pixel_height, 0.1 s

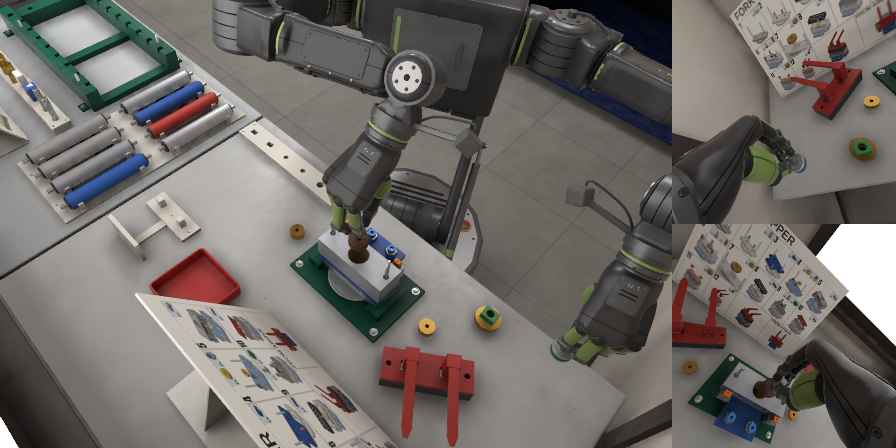R 43 597 425, 1 100 0, -71 1 -71, 2, tips 14 37 124, 24 53 126, 5 54 125, -10 41 57, -22 41 52. L 337 651 274, 0 100 1, 52 -1 85, 2, tips 15 -38 124, 24 -55 126, 6 -55 125, -10 -41 57, -22 -41 52. Base. Camera 757, 1 81 58, 100 -1 0

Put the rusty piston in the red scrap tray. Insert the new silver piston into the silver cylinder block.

R342213191500500500498t502512496i498492497m500495497r500501500l500500500 L550318131500503500498t502488496i498508497m500505498r499499499l500499499 B500500500
